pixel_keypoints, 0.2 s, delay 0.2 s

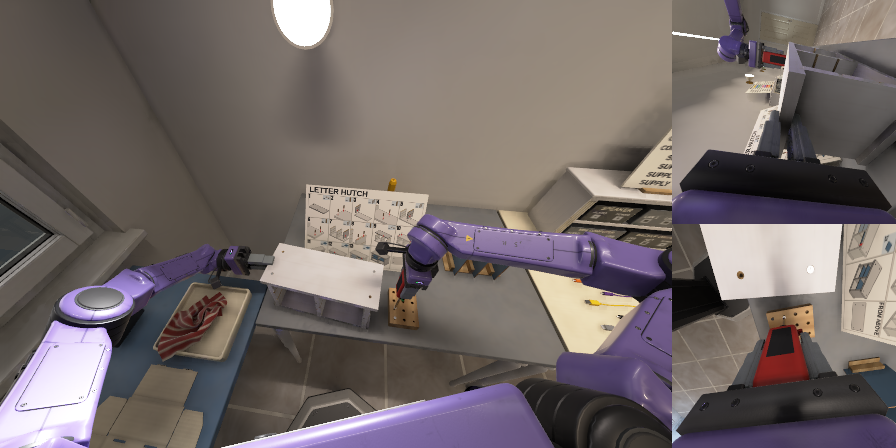R 189 166 606, -2 67 74, 13 -73 67, 46. L -202 119 692, 100 5 -5, 0 67 74, 16. Base. Head -10 48. Camera 758, 0 -67 -74

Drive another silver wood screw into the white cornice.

R581552493569603499567575489 L397553502435560494434554510 B500500500
